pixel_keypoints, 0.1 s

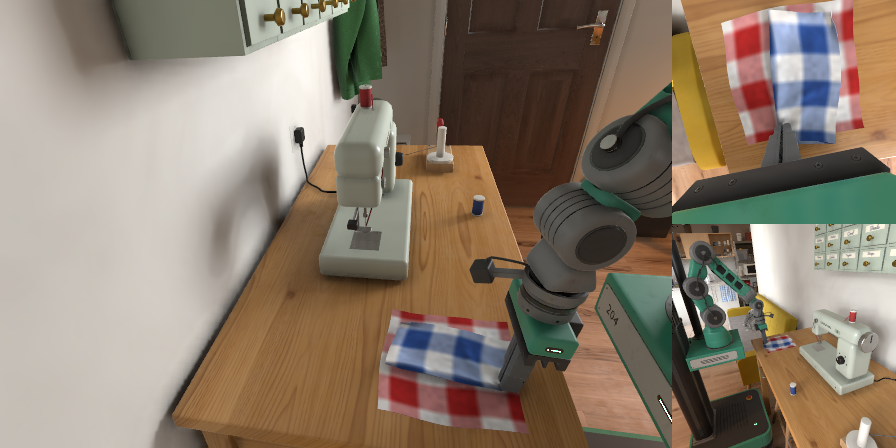R 248 221 550, -4 84 54, 16 -53 83, 2. Camera 511, -6 -85 -52

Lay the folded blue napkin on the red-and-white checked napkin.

R699641500675746489669714511
